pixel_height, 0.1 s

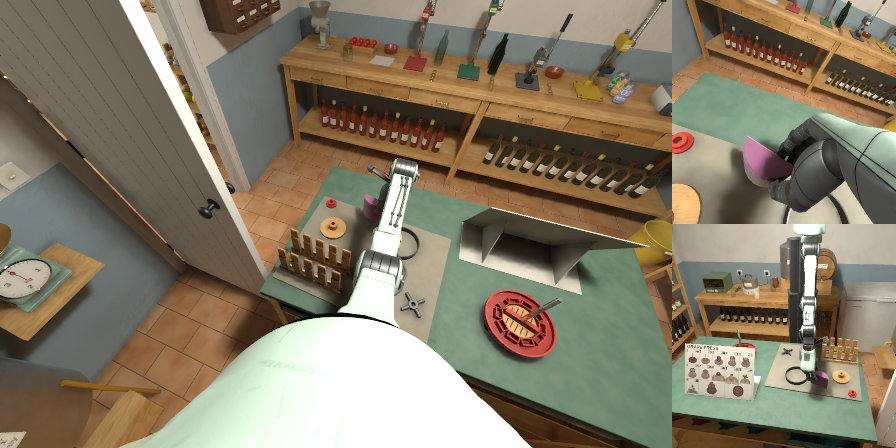R 174 776 660, -34 93 -13, 54 31 78, 28, tips 21 33 148, 31 80 150, 8 79 149, -13 51 68. Base. Camera 894, 0 80 59, 100 0 0

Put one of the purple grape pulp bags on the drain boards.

R381205120500502500486t502530490i498482494m499486494r500500500 B500500500
